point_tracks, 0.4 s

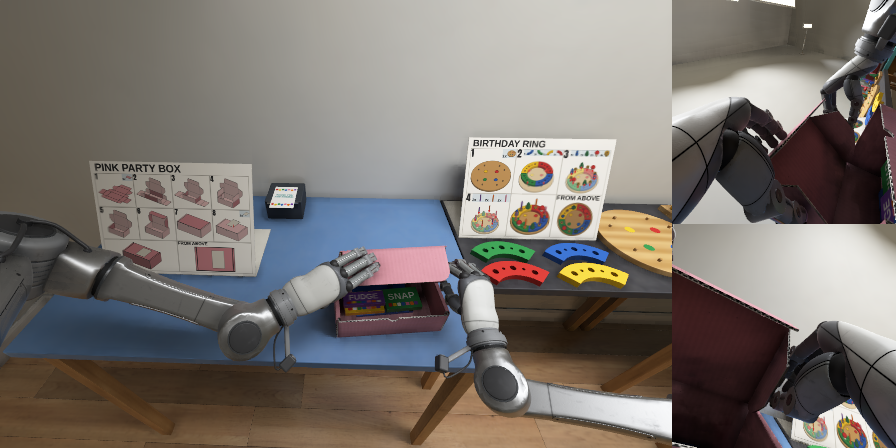R 242 115 636, -14 -21 97, 15 -97 -19, 5, tips 17 40 134, 25 61 135, 7 61 136, -11 61 132. L 37 103 579, 53 -14 84, -68 53 52, 82, tips 11 -2 134, 24 -101 135, 6 -99 135, -11 -93 132. Base. Head 0 41. Camera 1427, 0 -75 -66
0: (476.6, 300.0, 0.520)
1: (442.1, 279.7, 0.639)
2: (444.7, 269.3, 0.634)
3: (0.017, 0.040, 0.134)
4: (0.025, 0.061, 0.135)
5: (0.007, 0.061, 0.136)
6: (-0.011, 0.061, 0.132)
10: (319.5, 294.2, 0.479)
11: (336.3, 283.8, 0.605)
12: (371.9, 262.1, 0.553)
13: (0.011, -0.002, 0.134)
14: (0.024, -0.101, 0.135)
15: (0.006, -0.099, 0.135)
16: (-0.011, -0.093, 0.132)
base: (0.000, 0.000, 0.000)
head: (0.001, 0.722)

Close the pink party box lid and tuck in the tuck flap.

0: (476.0, 300.0, 0.521)
1: (441.8, 279.9, 0.639)
2: (444.4, 269.3, 0.634)
3: (0.016, 0.040, 0.134)
4: (0.025, 0.062, 0.135)
5: (0.007, 0.060, 0.136)
10: (320.5, 296.3, 0.482)
11: (337.4, 285.1, 0.607)
12: (371.9, 265.4, 0.557)
13: (0.011, -0.004, 0.134)
14: (0.025, -0.099, 0.135)
15: (0.007, -0.097, 0.135)
